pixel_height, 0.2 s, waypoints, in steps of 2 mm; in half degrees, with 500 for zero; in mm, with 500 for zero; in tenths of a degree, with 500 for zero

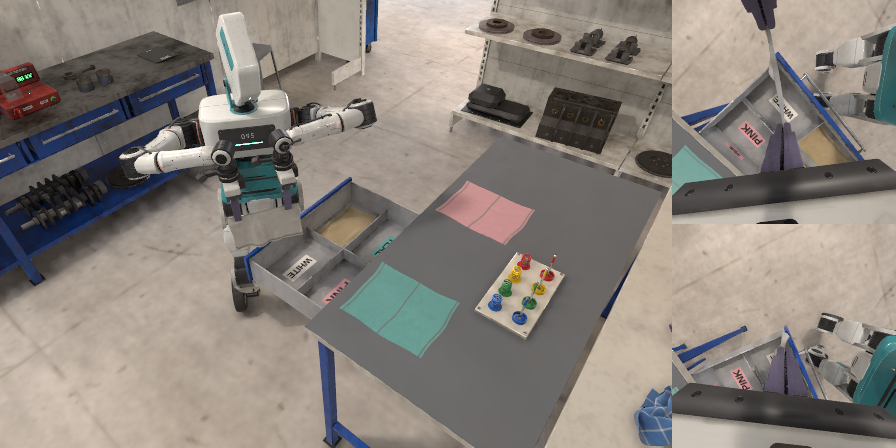R -359 1041 1184, 0 100 0, -31 0 95, 2. L -193 1039 1240, -1 100 0, -31 0 95, 2. Base. Camera 2052, -2 67 74, 100 2 0

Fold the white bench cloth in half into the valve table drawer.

R237216506499500500499 L287204507500500499498 B516502625
